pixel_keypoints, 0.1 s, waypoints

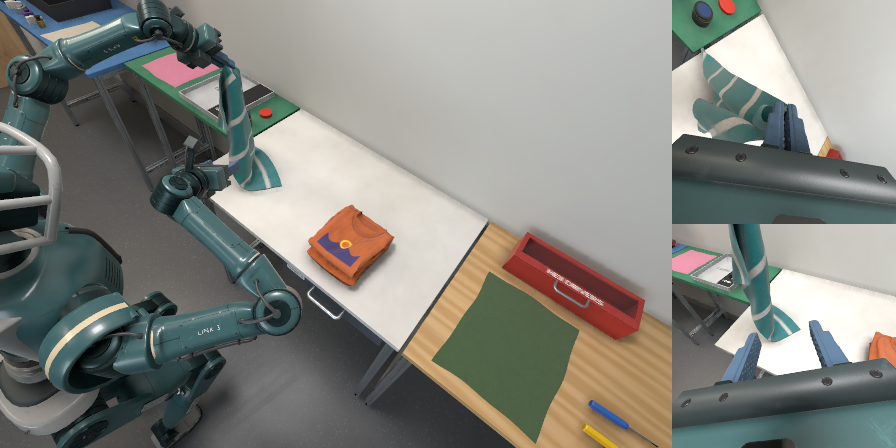R -281 -145 830, 17 -43 89, 99 4 -16, 60. L -288 -427 904, 48 5 88, 86 -24 -45, 4. Base. Camera 1690, 9 -60 -80

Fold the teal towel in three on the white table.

R352428534369401526397407522 L359228494399261497395265493 B501500500
